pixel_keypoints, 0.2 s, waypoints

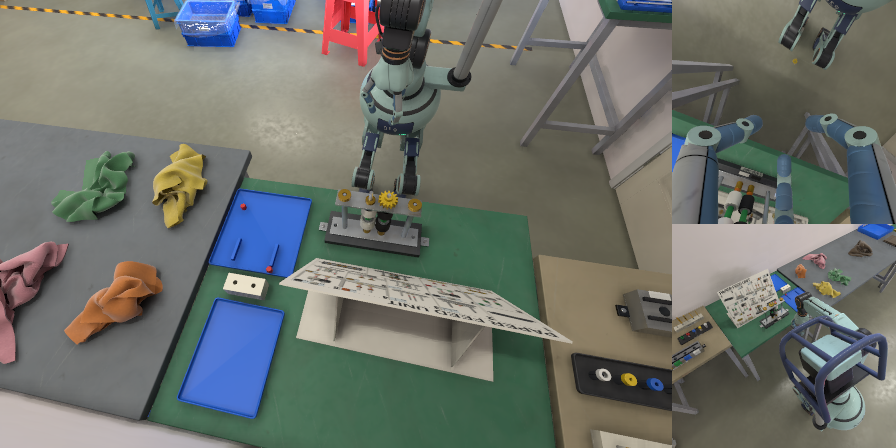R 132 -294 803, 3 45 89, 97 20 -14, 56, tips 0 -36 147, 31 18 146, -31 18 146. Base. Camera 1484, -3 -48 -88

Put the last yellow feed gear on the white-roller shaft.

R555299557536350551563358550t500500500i500500500m500500500
